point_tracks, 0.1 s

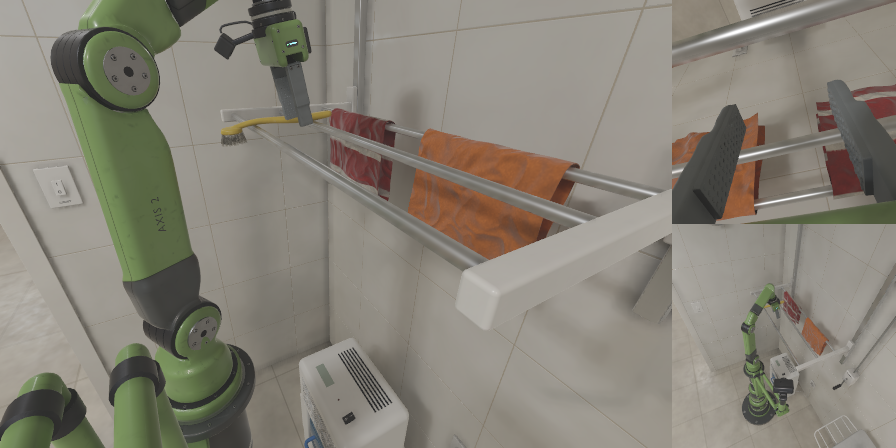R -66 -183 530, 19 81 55, -46 -42 78, 62. Camera 1416, 0 -89 -46
0: (277.1, 38.7, 0.464)
1: (306.1, 121.6, 0.498)
2: (289.0, 114.3, 0.562)

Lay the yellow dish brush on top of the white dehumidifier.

0: (257.7, 24.8, 0.485)
1: (292.7, 103.3, 0.526)
2: (277.7, 97.1, 0.588)
